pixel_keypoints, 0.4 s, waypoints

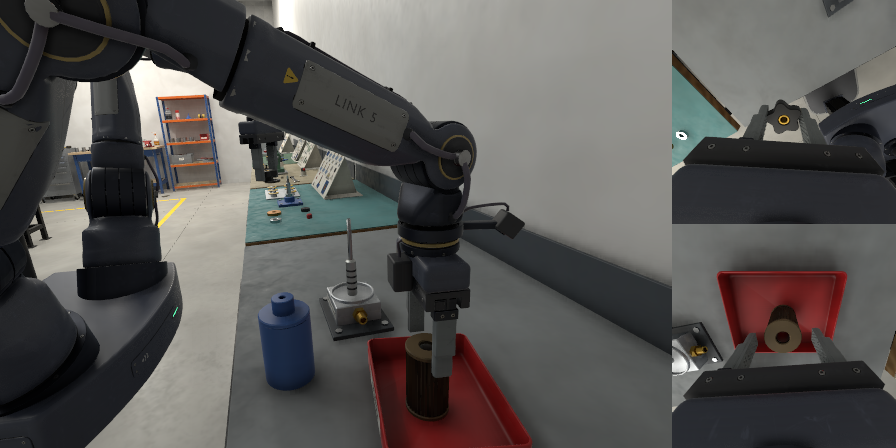R 111 142 439, 5 96 28, 11 27 -96, 79. L -162 -117 848, 6 96 28, -40 28 -87, 44. Base. Camera 1205, -6 -96 -28

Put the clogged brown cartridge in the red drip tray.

R592492478577609481606673477 L425345500424427505437421495 B500500500
